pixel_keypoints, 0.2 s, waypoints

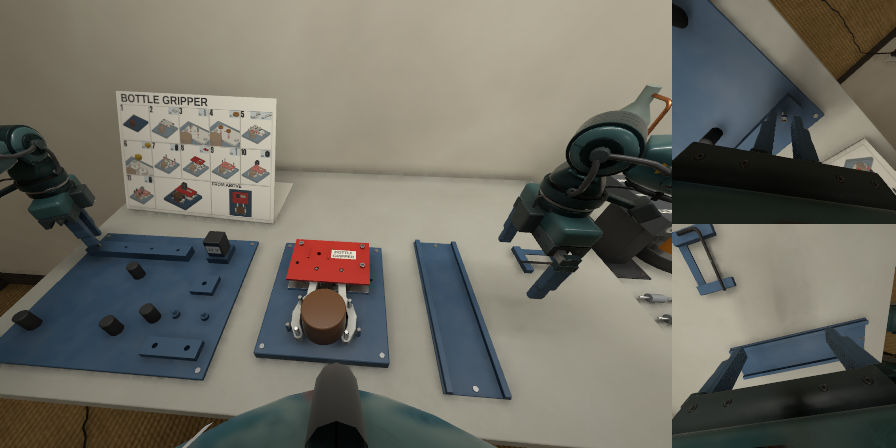R 311 63 443, 0 74 67, -9 66 -74, 110. L -529 26 570, 0 74 67, -43 -60 67, 22. Base. Head 0 42. Camera 1279, 0 -74 -67

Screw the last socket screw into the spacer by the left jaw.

R723470500 L219451507 B500500500 E499500
